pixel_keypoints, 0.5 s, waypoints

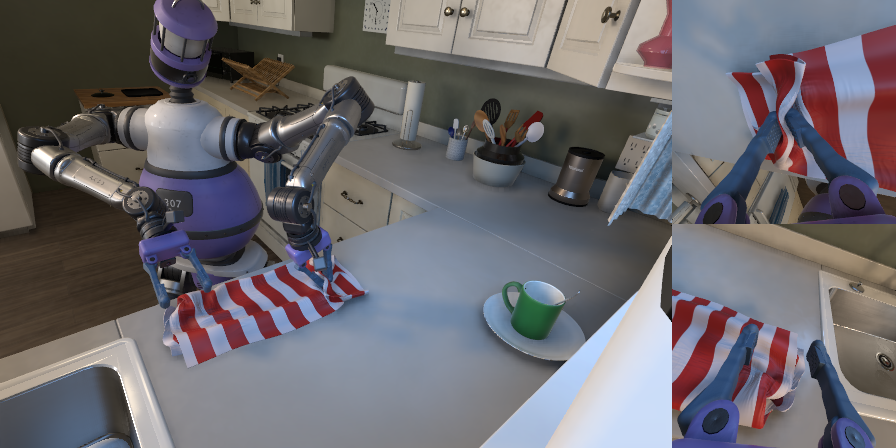R -282 125 696, 54 76 -37, -77 26 -58, 62. L -28 122 835, 28 75 60, -77 55 -33, 3. Camera 1471, 7 -87 -49

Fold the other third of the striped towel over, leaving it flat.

R327524499 L480523523478597496489589506
